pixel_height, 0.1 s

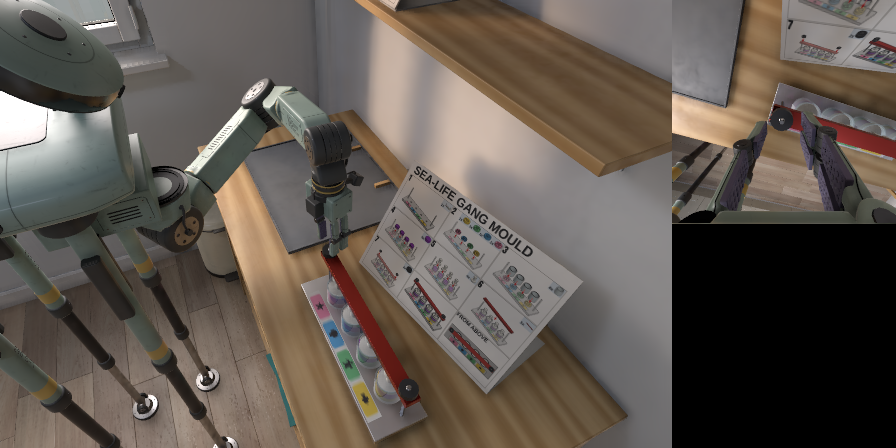R -18 674 613, 0 100 0, 66 0 -75, 43. Base. Camera 853, -1 72 70, 100 1 0

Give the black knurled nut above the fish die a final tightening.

R334232220500496500500 B500500500
